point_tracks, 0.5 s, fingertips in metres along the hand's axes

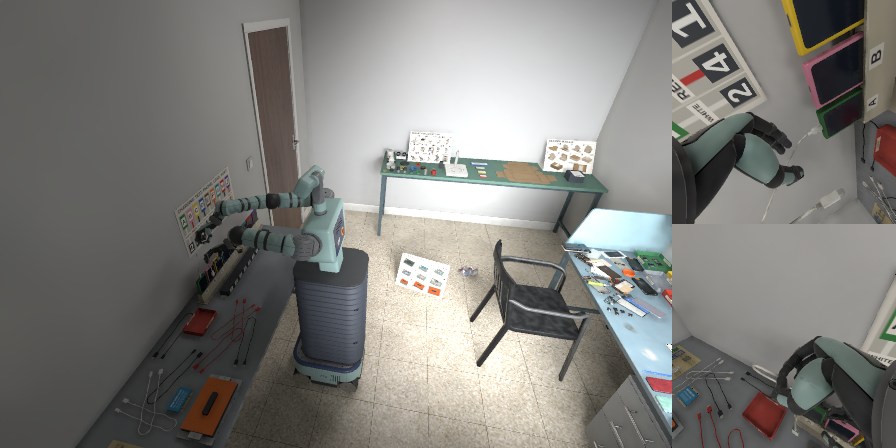R -635 100 1583, 7 97 -21, -99 9 8, 0, tips 14 34 90, 16 45 91, 5 38 54. L -665 202 1760, -22 80 -56, 97 14 -18, 28, tips 12 -19 104, 17 -59 105, 3 -60 106. Base. Camera 2147, -1 -83 -55
0: (202.7, 219.5, 1.609)
1: (204.3, 243.7, 1.583)
2: (200.3, 244.0, 1.584)
3 thumb: (0.014, 0.034, 0.090)
4 index: (0.016, 0.045, 0.091)
5 middle: (0.005, 0.038, 0.054)
10: (219.3, 242.2, 1.828)
11: (214.0, 261.6, 1.756)
12: (205.9, 260.2, 1.764)
13 thumb: (0.012, -0.019, 0.104)
14 index: (0.017, -0.059, 0.105)
15 middle: (0.003, -0.060, 0.106)
base: (0.000, 0.000, 0.000)

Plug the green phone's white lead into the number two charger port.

0: (202.8, 219.5, 1.608)
1: (204.4, 243.7, 1.582)
2: (200.4, 244.1, 1.584)
3 thumb: (0.015, 0.039, 0.089)
4 index: (0.017, 0.042, 0.090)
10: (224.9, 238.9, 1.776)
11: (220.5, 259.4, 1.709)
12: (212.2, 258.2, 1.718)
13 thumb: (0.012, -0.018, 0.104)
